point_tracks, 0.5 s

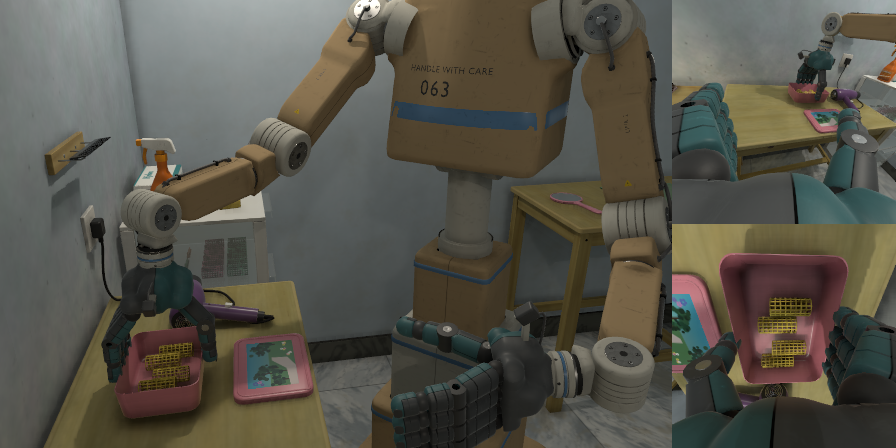R -310 232 971, -3 94 34, -99 3 -17, 130, tips 0 -79 182, 43 77 184, 14 77 184, -14 77 184, -43 77 184. L 105 205 736, -99 4 15, 11 -51 86, 156, tips 0 97 180, 43 -94 184, 14 -94 184, -14 -94 184, -43 -94 184. Camera 626, -1 -93 -36
0: (157.9, 291.6, 0.930)
1: (206.2, 348.1, 0.984)
2: (119.8, 353.9, 0.959)
3: (0.000, -0.079, 0.182)
4: (0.043, 0.077, 0.184)
5: (0.014, 0.077, 0.184)
6: (-0.014, 0.077, 0.184)
7: (-0.043, 0.077, 0.184)
10: (501.9, 373.1, 0.717)
11: (410.8, 329.3, 0.811)
12: (411.9, 426.1, 0.660)
13: (0.000, 0.097, 0.180)
14: (0.043, -0.094, 0.184)
15: (0.014, -0.094, 0.184)
16: (-0.014, -0.094, 0.184)
17: (-0.043, -0.094, 0.184)

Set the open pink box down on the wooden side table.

0: (159.0, 295.9, 0.933)
1: (202.7, 352.5, 0.985)
2: (124.9, 357.6, 0.963)
3: (0.000, -0.054, 0.185)
4: (0.043, 0.066, 0.185)
5: (0.014, 0.066, 0.185)
6: (-0.014, 0.066, 0.185)
7: (-0.043, 0.067, 0.186)
10: (501.9, 373.0, 0.717)
11: (410.9, 329.1, 0.811)
12: (411.9, 425.8, 0.660)
13: (0.000, 0.096, 0.180)
